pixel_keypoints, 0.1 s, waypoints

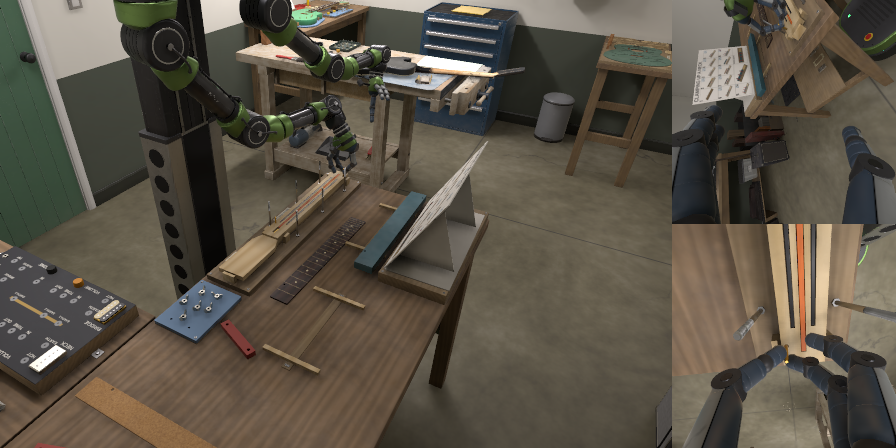R 27 -197 1767, -3 81 59, -87 -31 37, 8, tips 0 -6 144, 12 31 147, -12 8 144. L 174 -476 1983, 6 92 -40, -29 40 87, 126, tips 0 75 145, 12 -74 147, -12 -74 147. Base. Camera 1787, 2 -82 -57

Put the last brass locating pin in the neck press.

R508377501509421502504419500t500503499i500500500m500496498 L538292500535342500547310500 B500500500
